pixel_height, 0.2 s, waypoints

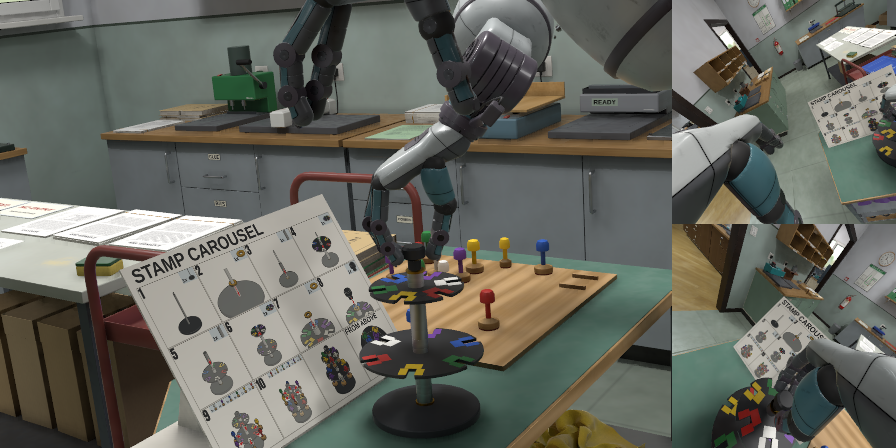R 71 349 1192, 0 100 -1, -98 0 19, 27, tips 17 34 153, 35 81 155, 9 82 154. L 32 101 816, 0 100 0, 93 0 -37, 119, tips 21 14 152, 30 -130 154, 6 -130 154. Base. Camera 590, -2 25 97, 100 10 0

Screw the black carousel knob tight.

R413248241500500500517t503489500i499511500m500509501 L382098489 B500500500
